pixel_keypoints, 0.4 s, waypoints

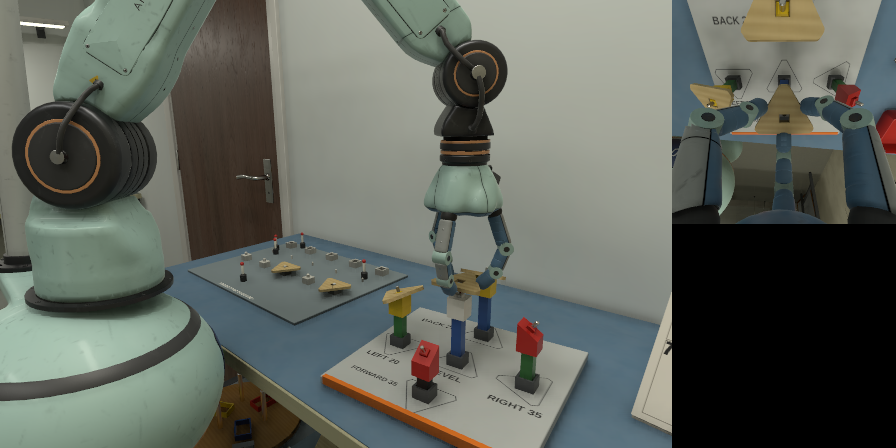R 163 70 575, 3 97 23, 34 21 -92, 39, tips 0 -28 146, 24 14 147, -24 14 148. Base. Camera 348, -4 -97 -23

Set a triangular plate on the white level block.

R624453505612579493632596516t500507498i489495496m512494496
